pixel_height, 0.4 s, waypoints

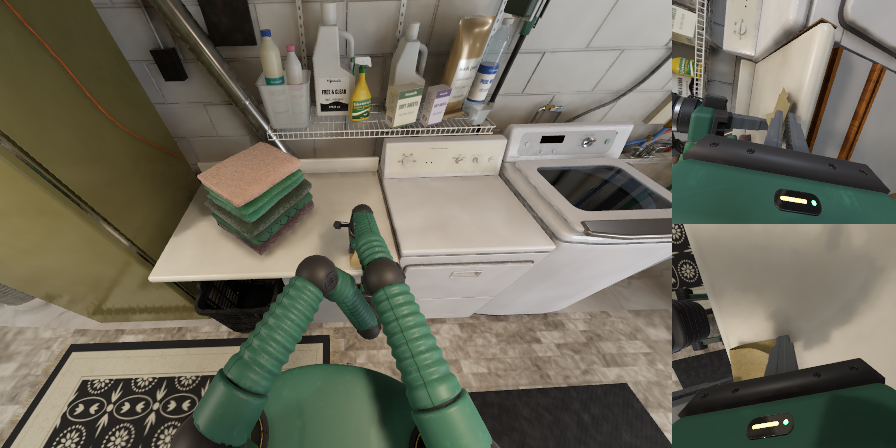R 55 822 557, -10 99 10, -6 -11 99, 0. L 107 815 455, 7 34 94, 0 94 -34, 8. Base. Head 4 49. Camera 838, -1 76 65, 100 2 0

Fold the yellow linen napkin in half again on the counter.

R351249014500499500501 L365273022507494502501 B500500500 E502500
